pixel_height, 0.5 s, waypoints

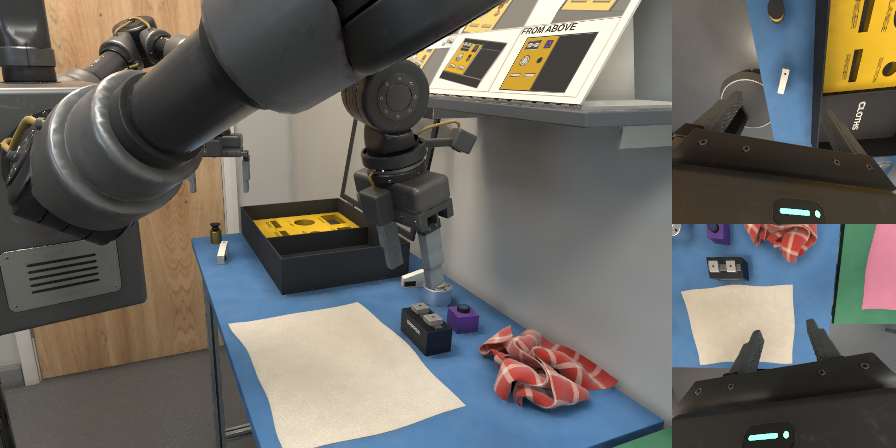R 94 221 543, 22 97 14, 55 0 -84, 60. L -267 257 1106, 0 100 0, 100 0 4, 110. Base. Camera 434, 0 30 95, 100 -1 0

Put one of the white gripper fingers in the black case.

R412265212 L222230070499500500436
